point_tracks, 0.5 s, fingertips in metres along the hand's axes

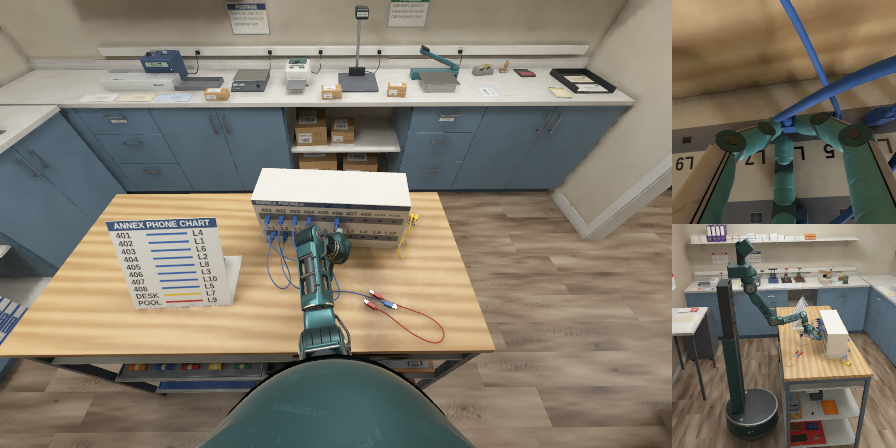R 8 61 900, 9 -11 99, -75 -66 -1, 12, tips 0 -11 156, 18 10 153, -11 6 152. Base. Head 0 50. Camera 807, 0 -64 -77
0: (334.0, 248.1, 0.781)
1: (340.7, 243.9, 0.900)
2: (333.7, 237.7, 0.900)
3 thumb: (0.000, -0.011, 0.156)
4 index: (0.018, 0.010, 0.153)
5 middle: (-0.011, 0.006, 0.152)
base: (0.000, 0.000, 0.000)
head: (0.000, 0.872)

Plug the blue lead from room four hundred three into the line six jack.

0: (334.0, 246.5, 0.784)
1: (339.4, 241.3, 0.903)
2: (335.0, 237.5, 0.902)
3 thumb: (0.000, -0.007, 0.155)
4 index: (0.012, 0.007, 0.150)
